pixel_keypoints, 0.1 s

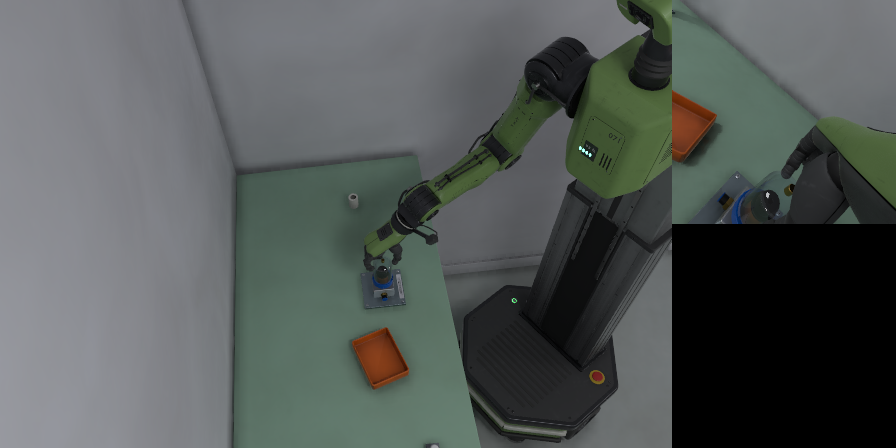R 117 102 1583, 7 58 81, -97 25 -9, 31, tips 15 13 124, 15 75 125, 6 44 74, -10 40 66. Camera 1478, -7 -58 -81

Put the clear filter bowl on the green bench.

R544519500553556500536562500t500504500i500501500m500500500r500500499
